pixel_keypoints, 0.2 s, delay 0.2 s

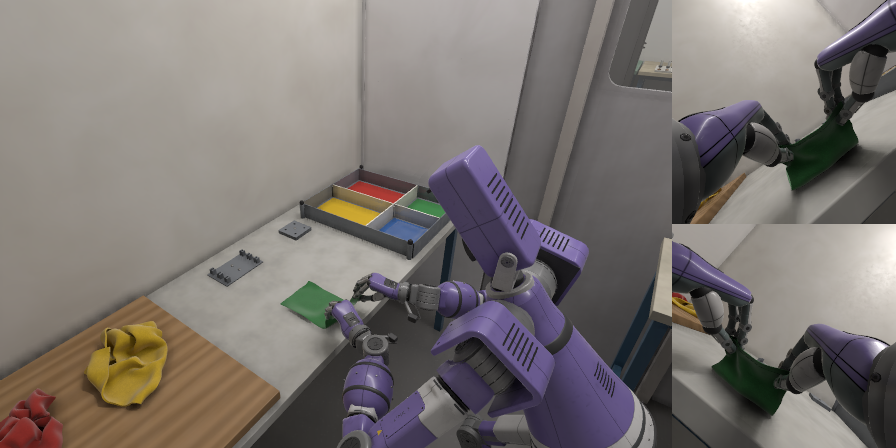R 67 228 1320, -72 41 55, -61 -76 -23, 0, tips 15 36 125, 21 50 125, 5 49 126, -13 47 122. L 0 272 1260, -41 21 89, 36 93 -5, 0, tips 16 -40 125, 22 -53 126, 4 -52 126, -13 -47 122. Base. Camera 1760, -2 -85 -52

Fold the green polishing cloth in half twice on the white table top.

R531553503512588503507582505t501518494i499489497m500495497r500500500 L497592508489614502486605506t500484494i498511496m500504498
